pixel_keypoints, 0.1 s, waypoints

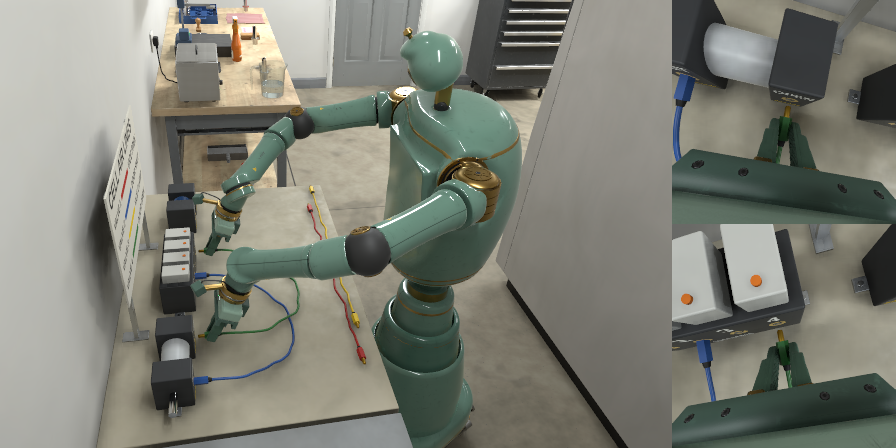R -353 69 1516, -46 78 43, -20 -56 80, 15. L -287 252 1254, -46 78 43, -20 -56 80, 15. Base. Camera 1843, 5 -82 -57

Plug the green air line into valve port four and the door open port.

R385485499369539503369533495 L391606498371656494372665503 B500500500
